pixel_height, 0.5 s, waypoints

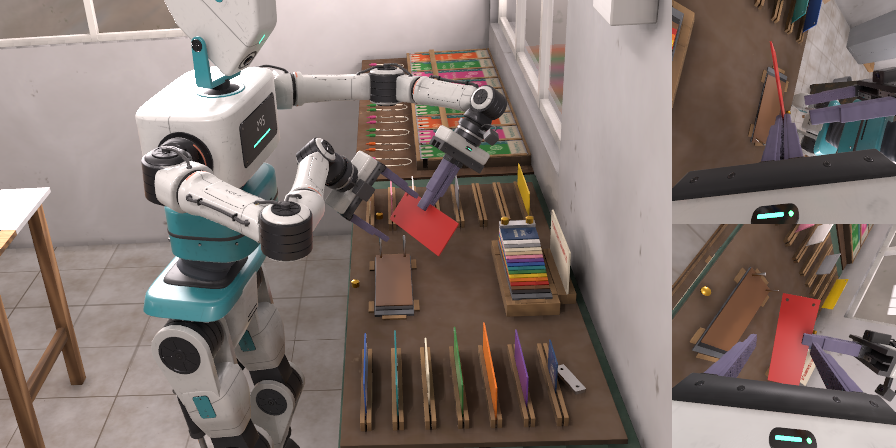R 71 838 1648, 61 71 35, 61 -71 35, 100. L 138 841 1690, -57 77 -29, -70 -63 -32, 2. Base. Camera 1039, -3 46 89, 100 7 0

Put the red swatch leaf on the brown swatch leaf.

R397214198500500500500 L424214199497492511498 B500500500
